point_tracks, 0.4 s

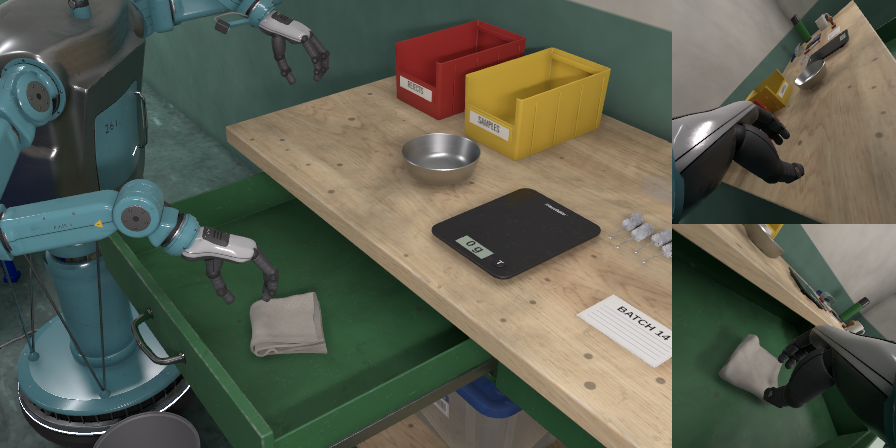R -140 108 1217, 22 82 54, 98 -19 -11, 45, tips 15 17 125, 21 76 125, 4 77 125. L -65 -302 1573, 27 85 45, -90 5 43, 44, tips 15 -17 125, 21 -76 125, 4 -77 125. Camera 846, -4 -84 -55
0: (224.0, 229.9, 1.153)
1: (226.6, 295.2, 1.220)
2: (266.0, 288.0, 1.213)
3: (0.015, 0.017, 0.125)
4: (0.021, 0.076, 0.125)
5: (0.004, 0.077, 0.125)
10: (285.9, 17.5, 1.520)
11: (289.5, 77.0, 1.587)
12: (317.3, 72.6, 1.559)
13: (0.015, -0.017, 0.125)
14: (0.021, -0.076, 0.125)
15: (0.004, -0.077, 0.125)

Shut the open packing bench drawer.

0: (217.3, 227.3, 1.139)
1: (227.0, 292.6, 1.206)
2: (256.7, 286.8, 1.200)
3: (0.015, 0.027, 0.125)
4: (0.021, 0.066, 0.125)
5: (0.004, 0.066, 0.125)
10: (286.1, 17.5, 1.520)
11: (289.7, 76.9, 1.587)
12: (317.5, 72.6, 1.559)
14: (0.021, -0.076, 0.126)
